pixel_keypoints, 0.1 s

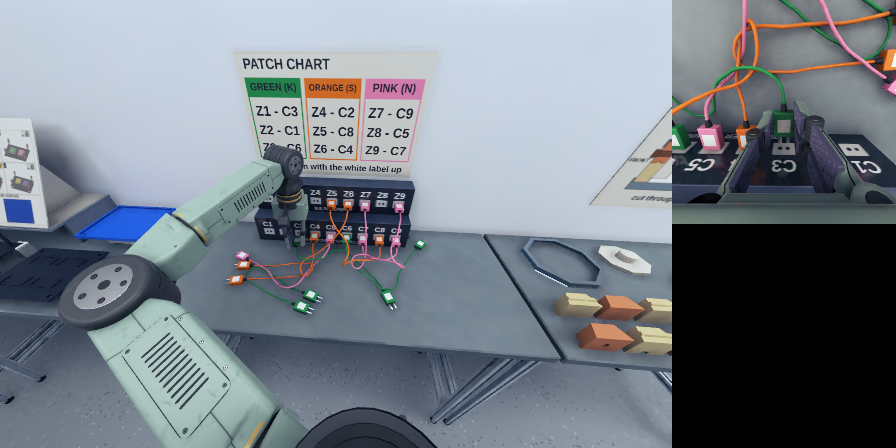R -119 48 671, 1 78 63, -100 -4 6, 24. Base. Camera 1360, 0 -78 -62

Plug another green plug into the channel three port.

R454473501463522501456522499
